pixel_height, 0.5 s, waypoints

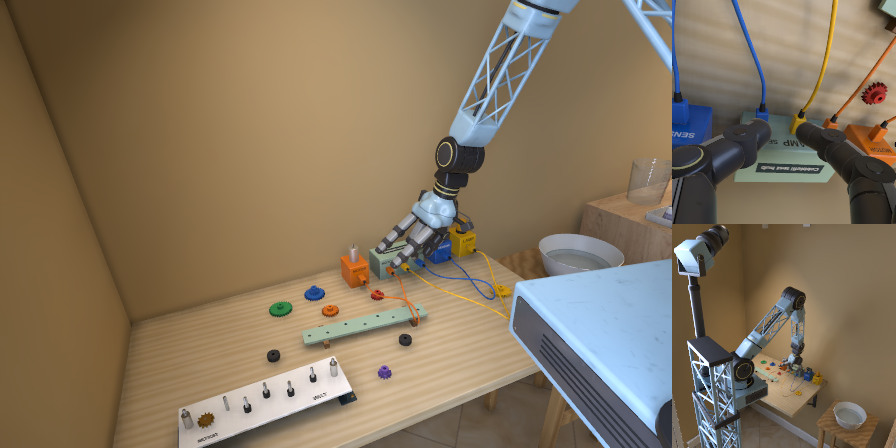R 190 522 888, -27 96 12, -82 -16 -55, 22, tips 0 -24 176, 30 125 157, 0 21 179, -30 125 157. Camera 610, -3 43 90, 100 7 0

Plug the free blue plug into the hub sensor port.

R422259049499500501499t500500500i500500500m500500500r500500500
